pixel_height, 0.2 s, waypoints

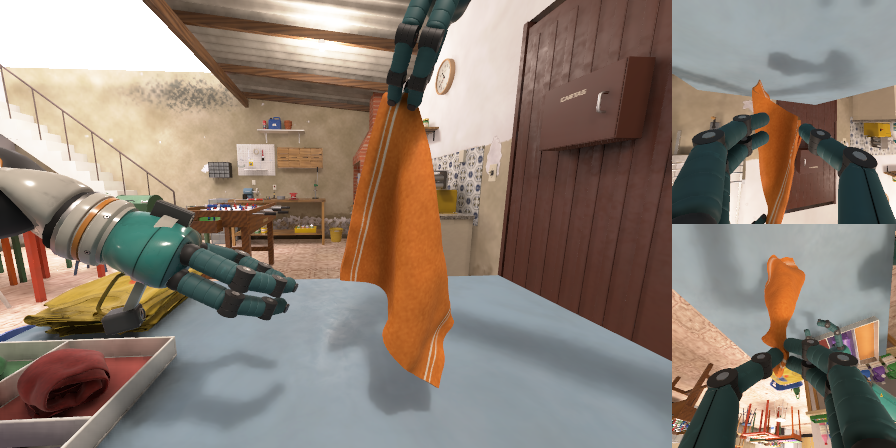R 80 -104 289, -31 94 16, -38 3 -92, 0, tips 0 -9 144, 12 8 145, -12 8 146. L -68 107 255, 84 44 31, -35 1 94, 32, tips 0 25 146, 12 -24 147, -12 -24 146. Base. Head -3 9. Camera 275, 0 15 99, 100 0 0

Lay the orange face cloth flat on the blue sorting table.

R406094378500500500501t500507497i500495498m500495498 L283275171503506494501t500500500i500500500m500500500 B500500500 E499500
